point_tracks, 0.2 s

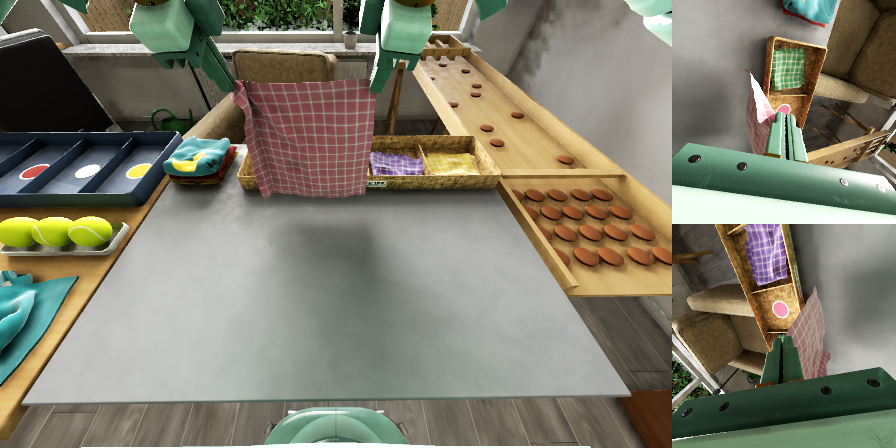R 65 -224 351, -10 21 97, -4 98 -21, 2. L -172 -222 348, 9 21 97, 5 -98 20, 1. Base. Head 0 52. Camera 1205, 0 -62 -78
0: (408.6, -15.1, 0.234)
1: (376.6, 74.2, 0.353)
2: (376.6, 85.9, 0.349)
10: (158.1, -16.7, 0.231)
11: (225.2, 74.1, 0.350)
12: (223.1, 85.6, 0.346)
base: (0.000, 0.000, 0.000)
head: (-0.002, 0.901)

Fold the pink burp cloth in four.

0: (406.0, -2.6, 0.241)
1: (375.7, 78.6, 0.361)
2: (375.6, 92.2, 0.356)
10: (164.0, -3.8, 0.238)
11: (228.3, 79.5, 0.357)
12: (224.8, 91.5, 0.354)
head: (-0.003, 0.900)
